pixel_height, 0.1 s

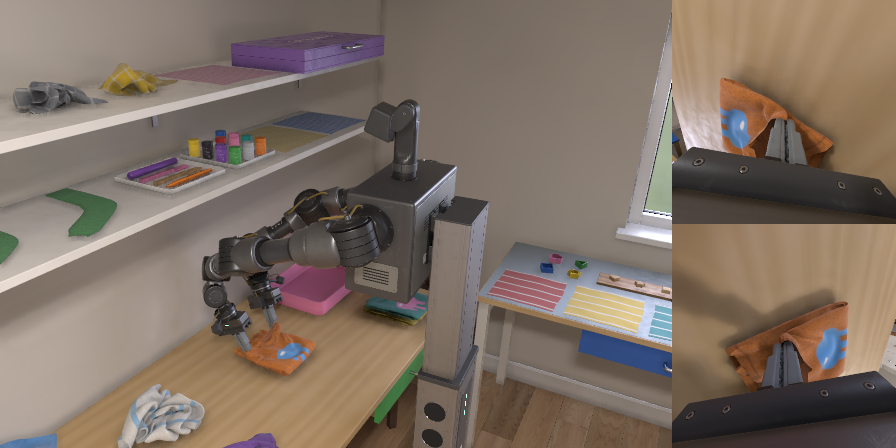R -190 1099 1760, 32 89 -32, 80 -43 -41, 2. L -261 1099 1624, 45 89 -7, -80 44 41, 2. Base. Camera 1152, 1 38 92, 100 -2 0

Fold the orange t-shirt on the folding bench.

R271325048501500501499 L244348047501500501499 B500500500
